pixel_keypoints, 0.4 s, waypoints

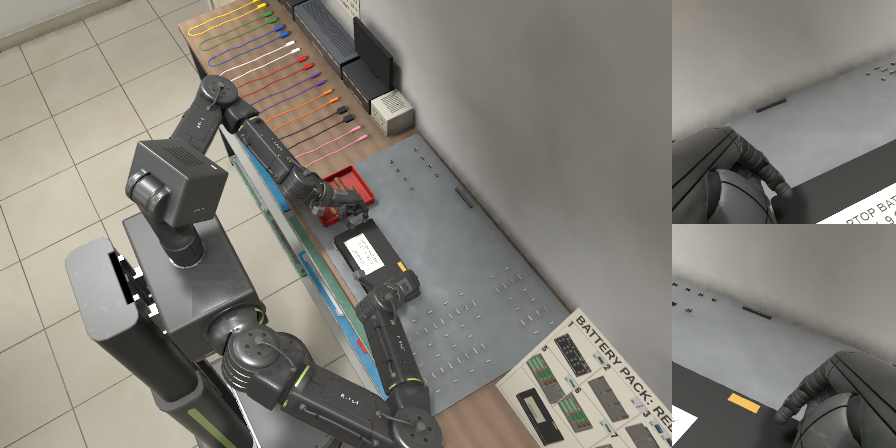R 148 138 1424, -8 12 99, 87 -48 13, 12, tips 12 22 105, 13 57 105, 5 36 62, -8 33 56, -17 33 50. L 56 -4 1517, 34 75 57, -87 48 -13, 12, tips 13 -22 104, 13 -57 105, 5 -36 62, -8 -34 56, -18 -32 50. Base. Camera 1370, -7 -52 -85

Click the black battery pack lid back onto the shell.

R570583500554591499568579500t501500499i500501500m499500500r500500499l499500500 L506442500516502500526493500t500500500i501501501m500499500r500500500l500500500 B500500500
